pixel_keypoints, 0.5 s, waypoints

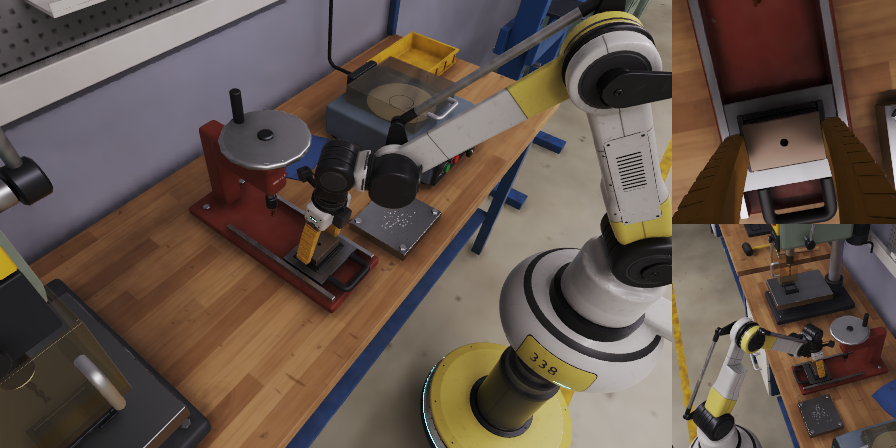R -39 47 1014, -16 57 81, 62 -58 53, 77. Camera 1720, 4 -66 -75

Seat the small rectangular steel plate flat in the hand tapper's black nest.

R490486505469550507494515502
